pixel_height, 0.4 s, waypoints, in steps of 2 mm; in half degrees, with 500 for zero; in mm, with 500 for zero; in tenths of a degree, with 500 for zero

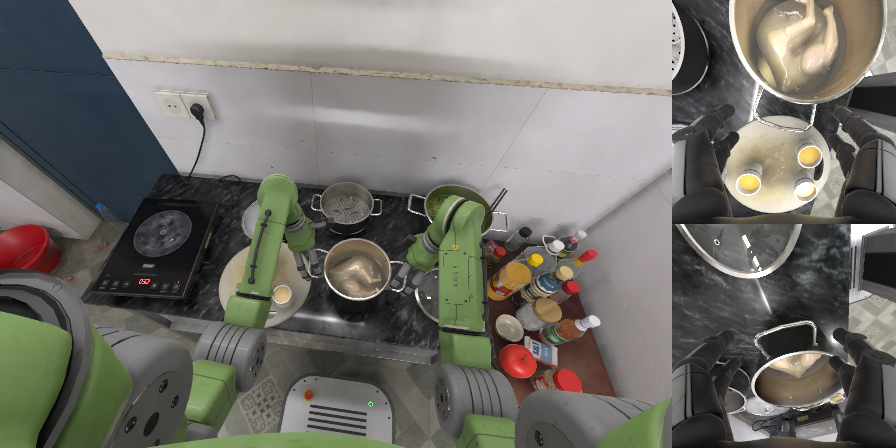R 183 688 316, -23 97 2, -41 -8 -91, 111, tips 19 -64 147, 18 63 147, -18 63 146, -18 -63 147. L -63 687 358, 23 97 -6, 8 -8 -99, 111, tips 18 64 147, 18 -63 147, -18 -63 147, -18 63 147. Base. Camera 1593, 0 83 56, 100 0 0

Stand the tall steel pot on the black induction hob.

R402268453508472497501t500500500i500500500m500500501r500500500 L313254453508528501501i500500500m500500500r500500500 B500500500
